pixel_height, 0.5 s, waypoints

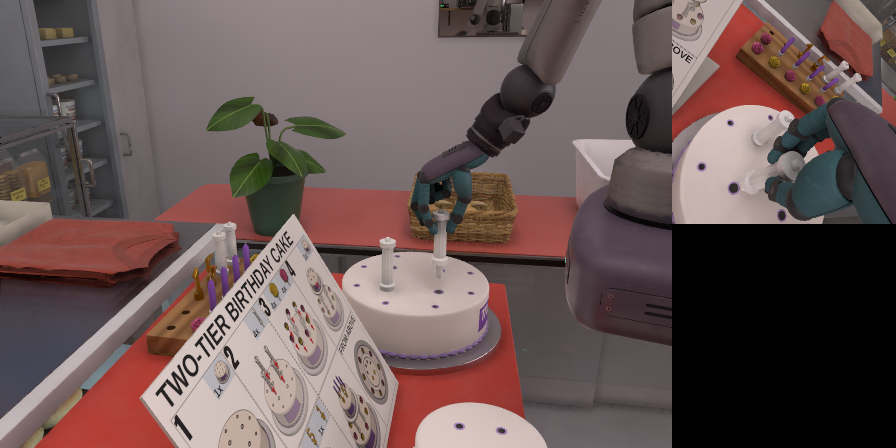R 159 330 880, -1 100 0, -98 -1 18, 11, tips 15 33 124, 24 58 125, 6 60 125, -10 43 56, -22 42 51. Base. Camera 539, -1 35 94, 100 2 0

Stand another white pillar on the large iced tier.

R441233193501500499489t502513496i498492497m500493498r500500500l501499500 B500500500
